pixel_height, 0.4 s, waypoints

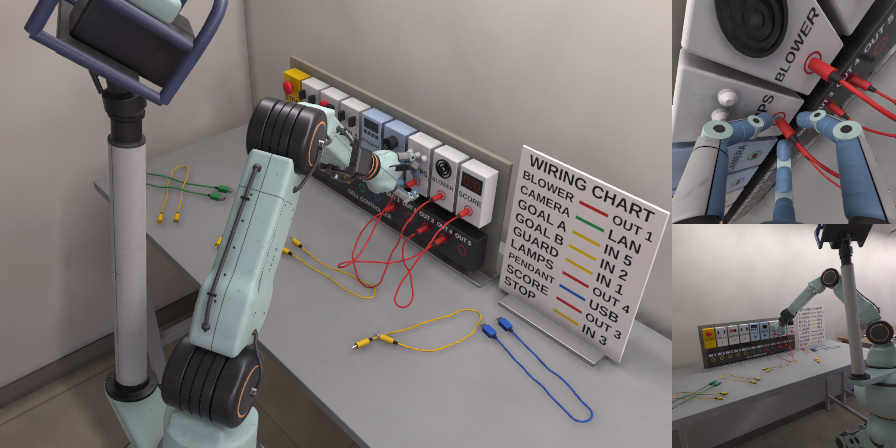R 159 851 1329, 62 59 52, -45 81 -37, 33, tips 0 -23 146, 22 12 147, -21 12 146. Base. Camera 1044, 0 59 81, 100 1 0

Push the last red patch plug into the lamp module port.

R407183189518500480503t500495501i500500500m499500499 B500500500
